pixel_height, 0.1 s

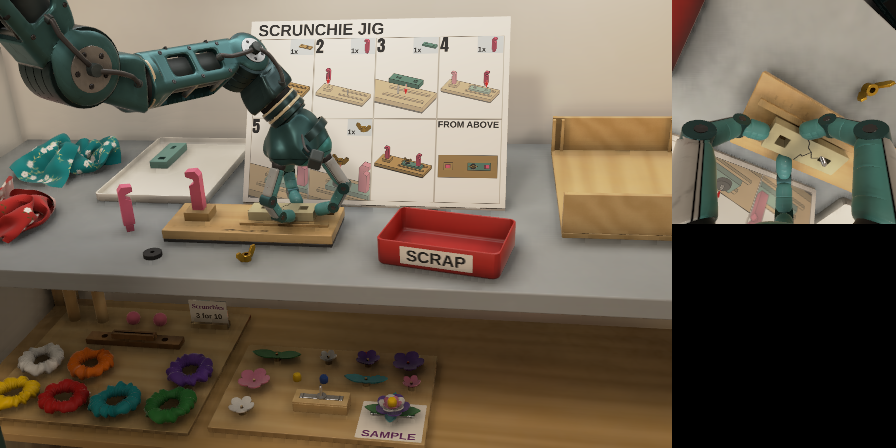R -81 512 1110, 0 100 1, -98 0 19, 38, tips 0 -26 136, 24 14 136, -24 14 136. Camera 541, -3 43 90, 100 6 0

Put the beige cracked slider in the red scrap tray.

R302210036500500500485t500502499i495497498m505497498
